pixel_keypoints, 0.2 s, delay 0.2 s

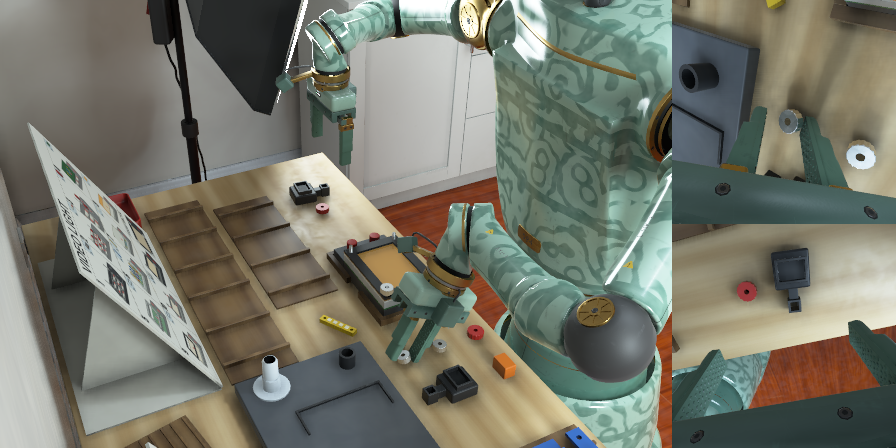R -10 -150 1461, 0 83 56, -44 -51 74, 110. L 101 186 1142, -41 85 34, 80 16 58, 32. Base. Camera 825, -1 -82 -57

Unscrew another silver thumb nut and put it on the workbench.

R494291500 L617560476593661485561650492 B500500500
